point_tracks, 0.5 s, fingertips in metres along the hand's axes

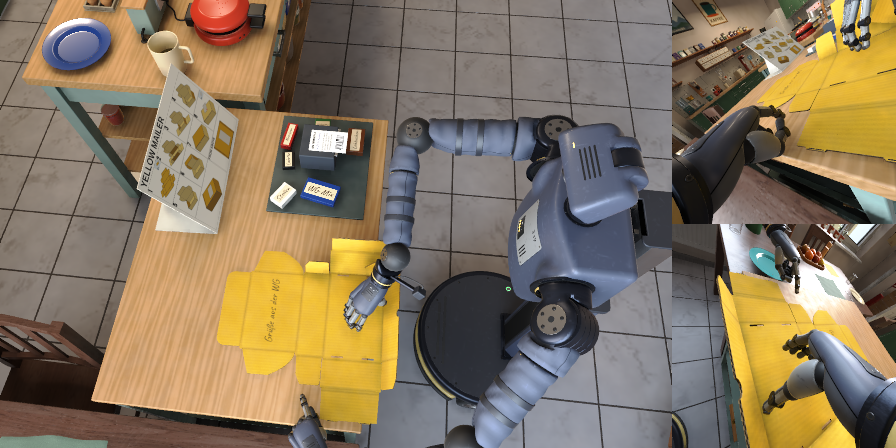R 94 246 1433, 7 47 88, -74 62 -27, 88, tips 15 -5 125, 21 97 126, 4 100 125, -12 98 122, -28 98 106. L -64 508 1359, -7 4 100, 54 84 0, 0, tips 32 -78 95, 29 -110 122, 5 -40 64, -10 -38 59, -22 -37 54. Base. Camera 2304, -3 -43 -90
0: (368.7, 298.2, 1.328)
1: (383.6, 300.3, 1.448)
2: (354.9, 326.8, 1.418)
3 thumb: (0.015, -0.005, 0.125)
4 index: (0.021, 0.097, 0.126)
5 middle: (0.004, 0.100, 0.125)
6 ring: (-0.012, 0.098, 0.122)
7 little: (-0.028, 0.098, 0.106)
10: (311.6, 436.5, 1.239)
11: (312.4, 423.0, 1.359)
12: (308.2, 416.5, 1.359)
13 thumb: (0.032, -0.078, 0.095)
14 index: (0.029, -0.110, 0.122)
15 middle: (0.005, -0.040, 0.064)
16 ring: (-0.010, -0.038, 0.059)
17 little: (-0.022, -0.037, 0.054)
base: (0.000, 0.000, 0.000)

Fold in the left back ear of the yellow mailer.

0: (371.4, 302.0, 1.355)
1: (381.7, 305.1, 1.476)
2: (357.0, 328.2, 1.446)
3 thumb: (0.015, 0.005, 0.126)
4 index: (0.021, 0.090, 0.126)
5 middle: (0.004, 0.092, 0.125)
6 ring: (-0.012, 0.095, 0.122)
7 little: (-0.028, 0.096, 0.107)
10: (311.6, 436.2, 1.239)
11: (312.5, 422.8, 1.359)
12: (308.3, 416.3, 1.359)
14 index: (0.029, -0.110, 0.121)
16 ring: (-0.010, -0.037, 0.059)
17 little: (-0.022, -0.038, 0.054)
base: (0.000, 0.000, -0.001)
